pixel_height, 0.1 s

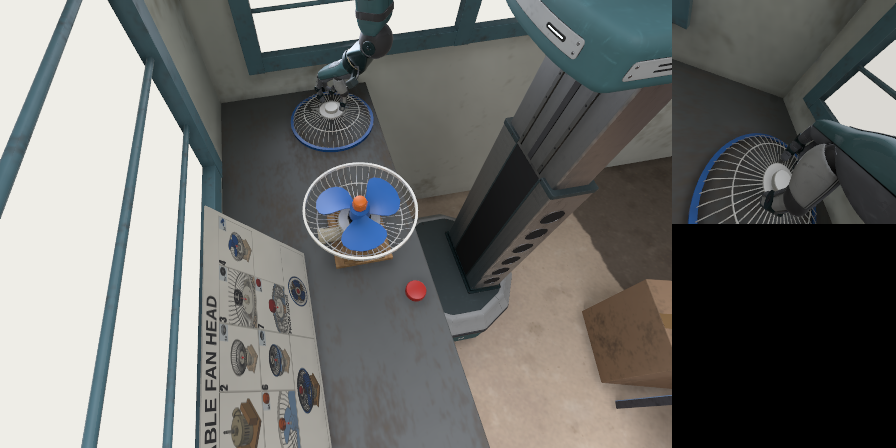R -35 668 792, -3 100 -4, -84 0 55, 32, tips 14 14 124, 15 79 125, 6 44 74. Camera 779, -3 86 51, 100 3 0

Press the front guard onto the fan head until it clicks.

R329098093503501497500t500500500i500500500m500500500
